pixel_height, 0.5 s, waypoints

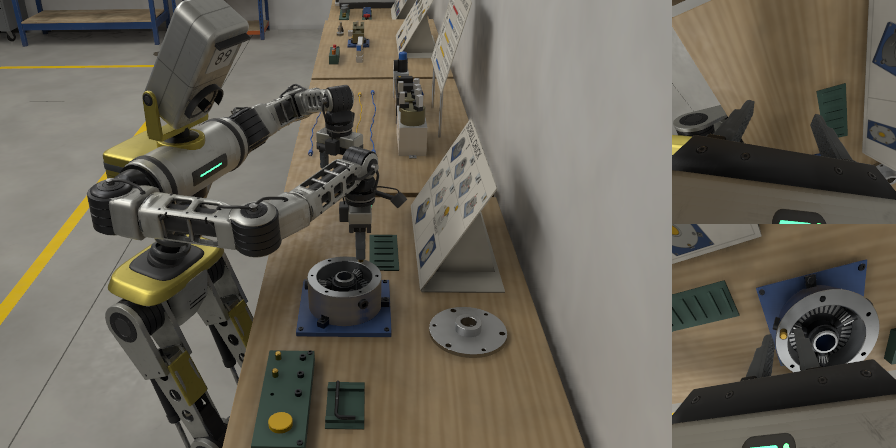R 37 794 1316, 0 100 0, -4 0 -100, 29. L -6 758 1618, 0 100 0, 85 0 -53, 80. Base. Camera 912, -1 48 87, 100 2 0

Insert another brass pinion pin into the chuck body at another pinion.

R314300103500500500501 L339176154 B500500500
